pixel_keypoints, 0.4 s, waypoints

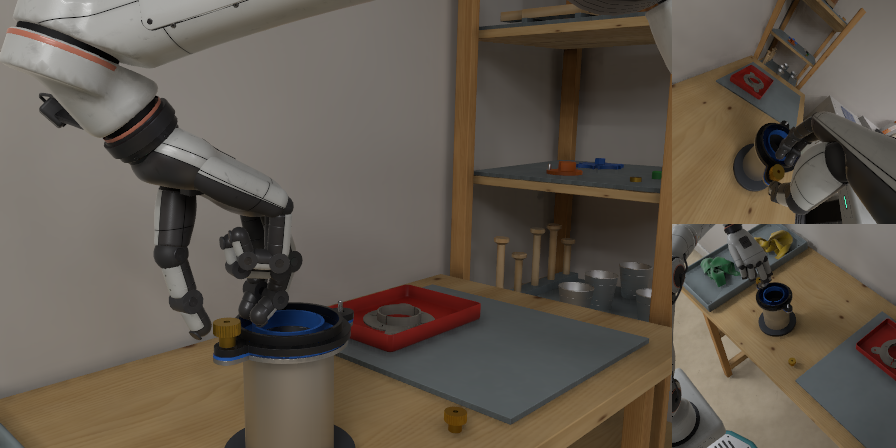R -109 87 680, 3 98 20, 79 -15 60, 39, tips 21 36 177, 33 97 178, 9 97 178, -14 58 91, -31 57 82. Base. Camera 404, 0 -98 -18

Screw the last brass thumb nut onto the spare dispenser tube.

R429396519413582508453559531t500500500i500500500m500500500r500499503l501499502 B500500500
